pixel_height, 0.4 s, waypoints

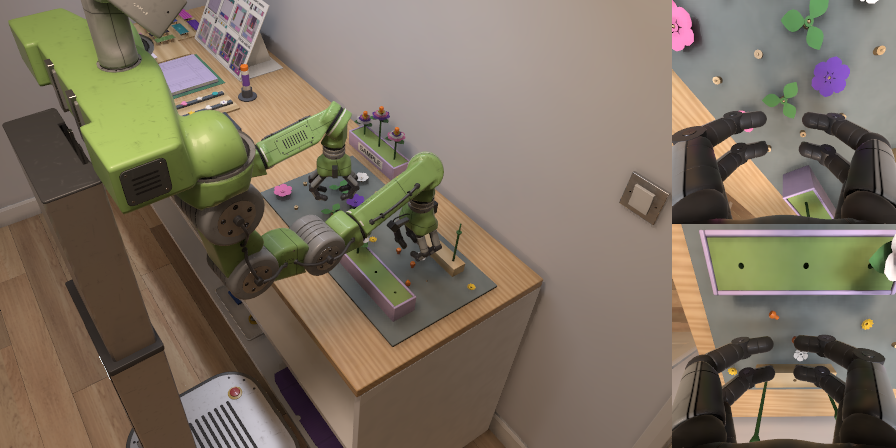R 199 1070 1027, 0 100 0, -57 0 82, 19, tips 18 -18 130, 18 18 131, -18 18 131, -18 -18 131. L -2 1092 1254, 0 100 0, 100 0 7, 34, tips 18 25 130, 18 -25 130, -18 -25 130, -18 25 131. Base. Camera 1180, 0 69 72, 100 0 0

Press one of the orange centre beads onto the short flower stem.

R414258083499470500503t500498501i500501500m500501500r500499500 L333195087500500500501t500500500i500500500m500500500r500500500 B500500500
